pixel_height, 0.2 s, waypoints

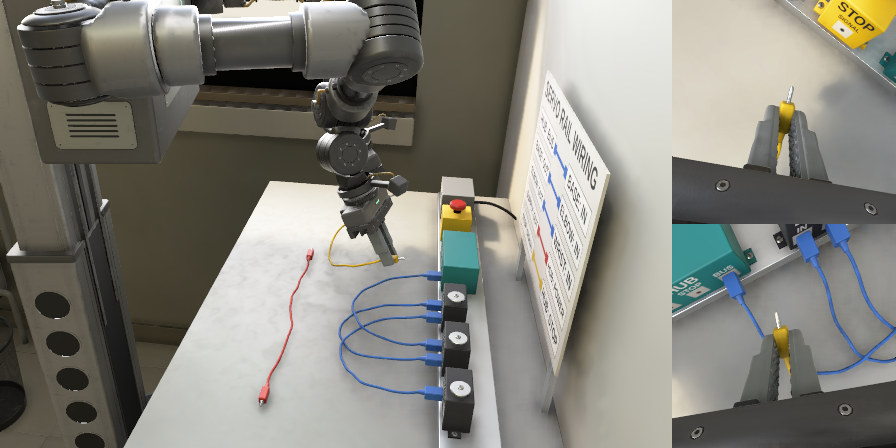R 102 590 920, 42 90 -14, -36 2 -93, 11. L 105 587 1146, 43 90 5, 24 -6 -97, 11. Base. Camera 681, 1 50 87, 100 -1 0

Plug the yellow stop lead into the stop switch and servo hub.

R402255065497482495489 L402210065505530494489 B500500500
